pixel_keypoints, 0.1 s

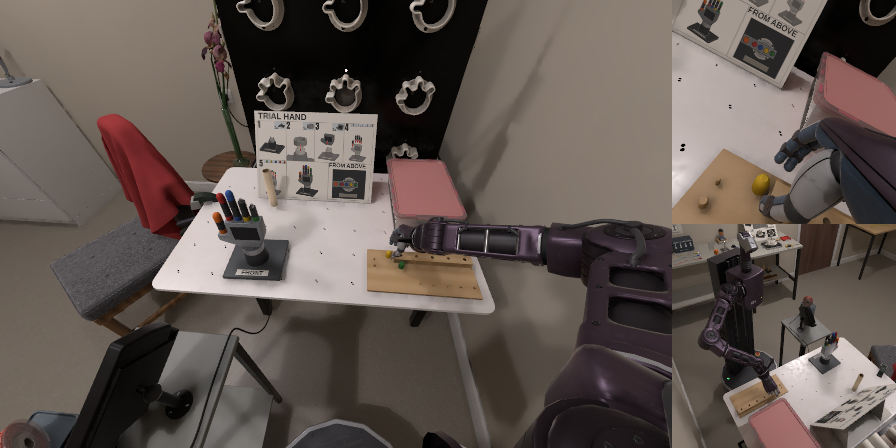R 166 70 719, -27 64 72, 14 -71 69, 33, tips 13 16 105, 20 62 105, 5 63 105, -8 33 55, -18 33 50. Base. Head -14 46. Camera 614, 0 -70 -72

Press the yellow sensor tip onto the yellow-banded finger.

R573500522553548524553530514t500504500i500496500m500496500r500500500l500500500 B500500500
